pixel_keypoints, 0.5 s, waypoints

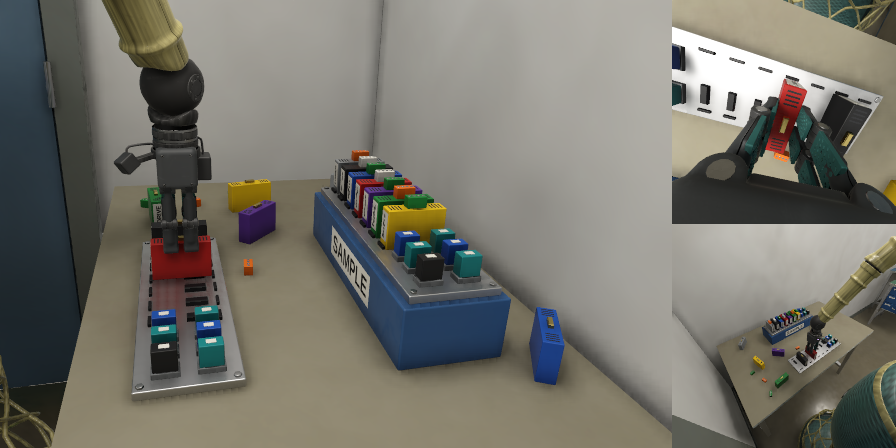R -241 19 880, -5 93 37, -28 -37 89, 25. Base. Camera 435, 5 -93 -37

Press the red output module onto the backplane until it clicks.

R341418505345532517344525492 B500500500
